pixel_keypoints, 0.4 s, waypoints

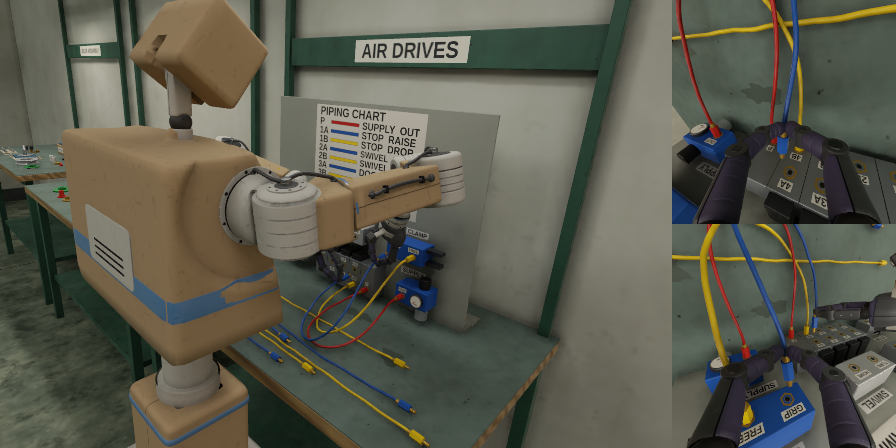R 111 97 1137, -23 71 66, -60 -64 48, 1, tips 0 -8 147, 0 10 148. L 2 161 1262, 40 90 17, -66 16 73, 0, tips 0 9 147, 0 -6 147. Base. Camera 631, 6 -95 -31

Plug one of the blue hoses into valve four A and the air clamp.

R560504511547553512544548509t500531480i500458470 L485521516t500471482i500537471
